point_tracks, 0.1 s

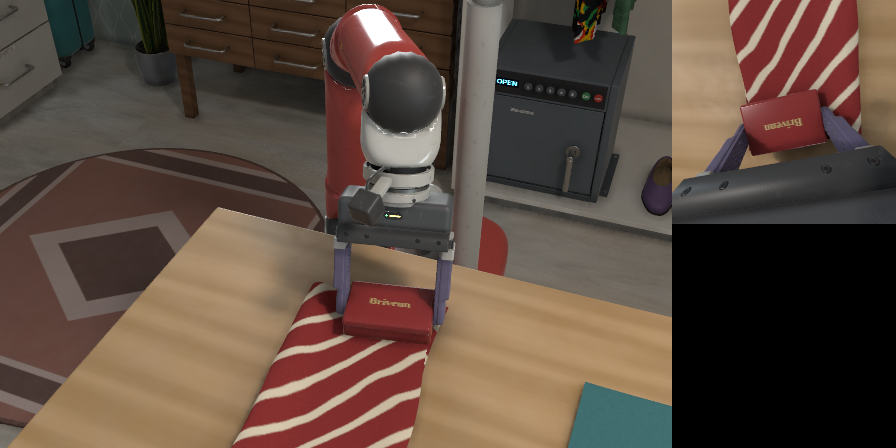R 57 85 896, -3 94 33, -98 -9 17, 90. Camera 1520, -3 -79 -61
0: (396.1, 194.5, 0.856)
1: (442.4, 310.3, 0.887)
2: (337.8, 298.9, 0.905)

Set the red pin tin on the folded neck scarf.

0: (396.2, 194.8, 0.856)
1: (452.3, 311.8, 0.885)
2: (328.5, 298.2, 0.906)
